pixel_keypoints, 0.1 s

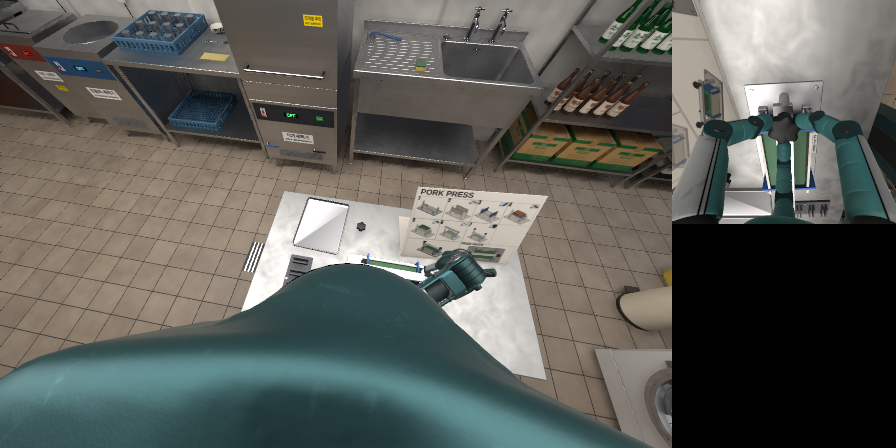R 336 174 730, 0 48 88, -68 64 -35, 32, tips 0 -24 152, 21 12 152, -21 12 152. Base. Camera 865, 0 -48 -88

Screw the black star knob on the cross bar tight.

R619560498607567501596588496t500499500i501501500m499501500 B500500500
